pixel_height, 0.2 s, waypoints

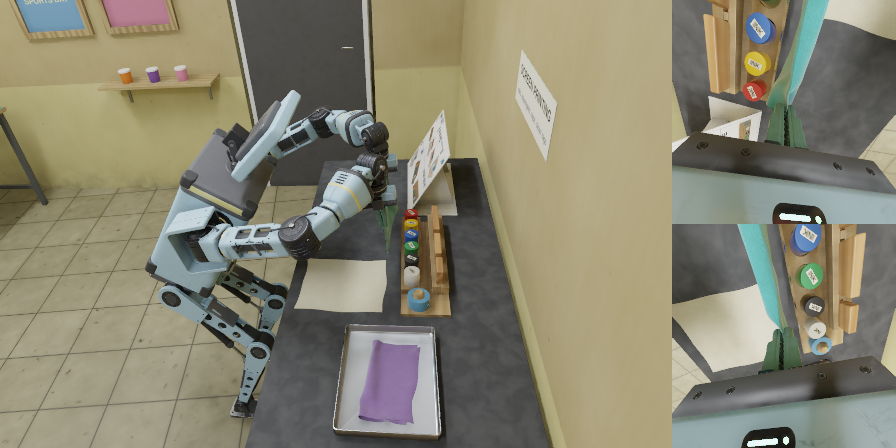R 74 903 1261, 14 99 -2, 98 -14 -12, 3. L 98 903 1466, 14 99 -2, -98 14 12, 3. Base. Camera 1112, -5 58 81, 100 9 0

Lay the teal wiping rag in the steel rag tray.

R382222209500500500498 L385187210501500502498 B508440499
